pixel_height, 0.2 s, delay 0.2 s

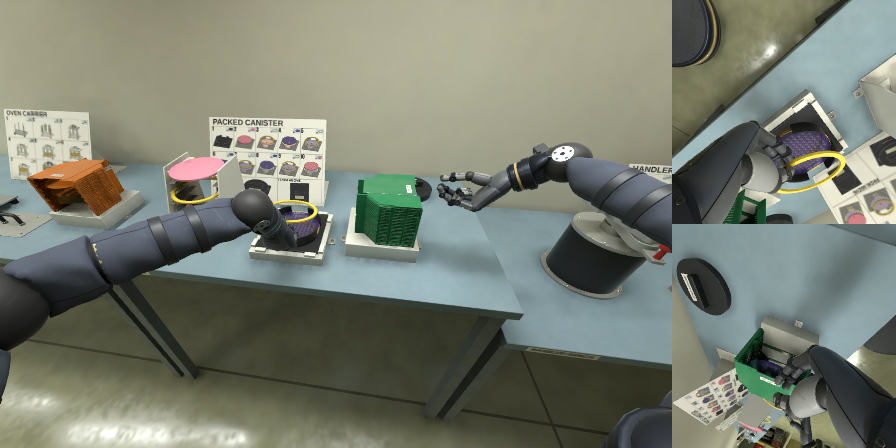R 266 310 557, -87 0 49, 0 100 0, 8, tips 14 35 125, 23 59 125, 7 58 125, -10 40 66, -21 39 60. L -137 409 529, 14 26 96, 3 -96 26, 0, tips 15 -39 124, 24 -53 125, 6 -54 125, -10 -42 56, -22 -41 51. Base. Head -17 38. Camera 530, 0 62 79, 100 0 0

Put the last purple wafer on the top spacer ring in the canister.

R437194173500466499500t500500500i500500500m500500500r500500500l500500500 L282222120t502484494i497508496m500508496r500500500l501501501 B500500500
